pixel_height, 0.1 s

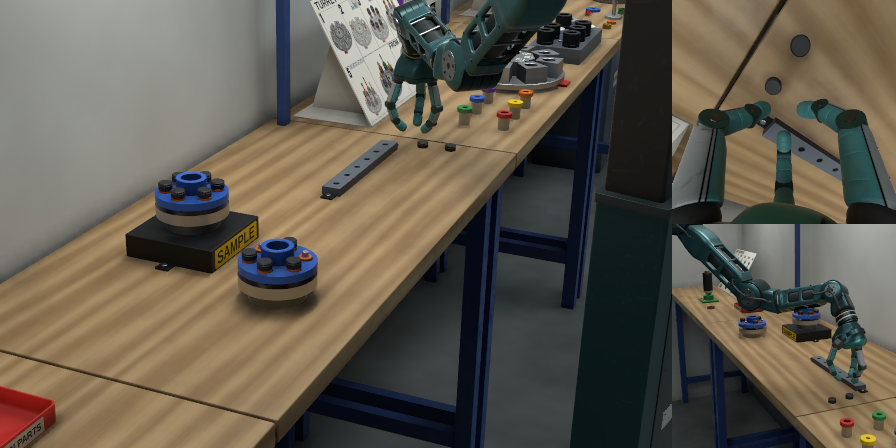R 170 702 2200, 0 100 -1, -24 -1 -97, 35, tips 0 -26 153, 22 13 152, -23 13 152. Base. Camera 760, 0 39 92, 100 -1 0

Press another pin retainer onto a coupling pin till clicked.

R420124050501505500500t500500500i500500500m501499500 B500500500
